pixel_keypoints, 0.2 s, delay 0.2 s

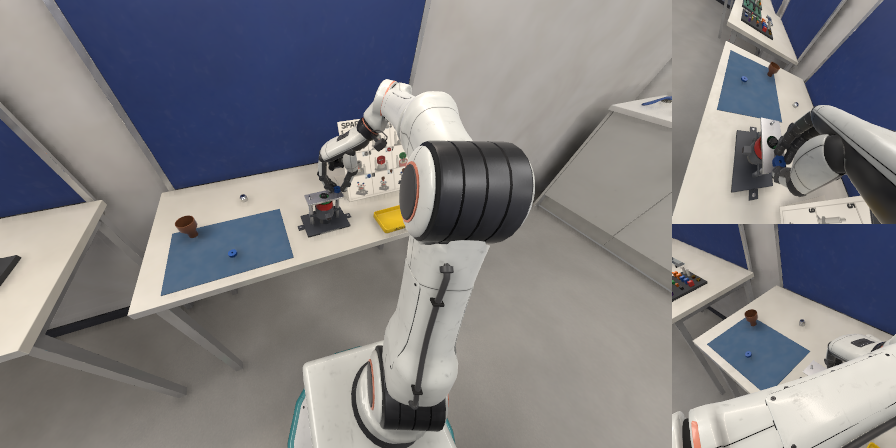R 5 -124 740, 1 68 73, -98 -13 13, 14, tips 21 48 176, 33 86 177, 8 81 177, -14 61 79, -31 59 72. Camera 592, 0 -70 -72

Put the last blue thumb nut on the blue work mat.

R500393502503442505497444494t504526491i498489496m500490495r499500500l501500501
